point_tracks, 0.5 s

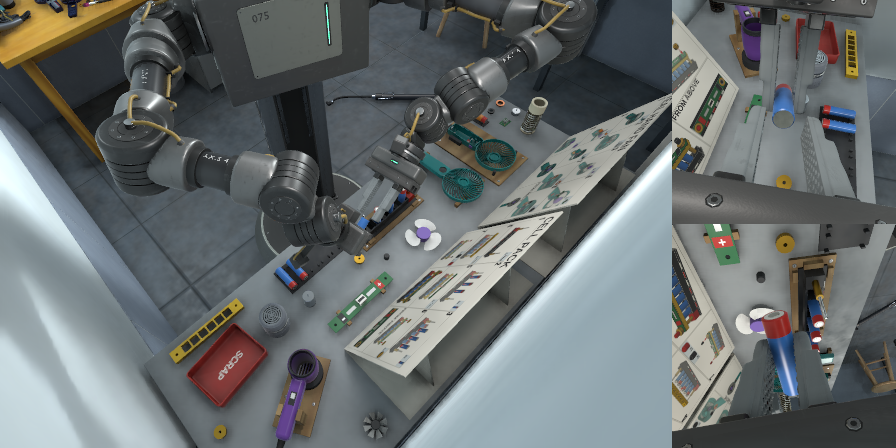R 40 19 844, 37 11 92, -77 -52 37, 17. L 69 -26 842, -52 85 10, -71 -50 49, 30. Base. Camera 924, -6 -52 -85
0: (332.4, 226.5, 0.733)
1: (361.9, 237.4, 0.837)
2: (347.6, 227.8, 0.851)
10: (401.3, 158.6, 0.830)
11: (360.2, 204.0, 0.855)
12: (378.7, 215.9, 0.830)
base: (0.000, 0.000, 0.000)

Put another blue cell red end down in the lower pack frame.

0: (332.4, 226.5, 0.733)
1: (358.6, 235.1, 0.840)
2: (350.8, 229.9, 0.847)
10: (394.2, 170.0, 0.833)
11: (353.5, 215.0, 0.858)
12: (371.8, 227.1, 0.833)
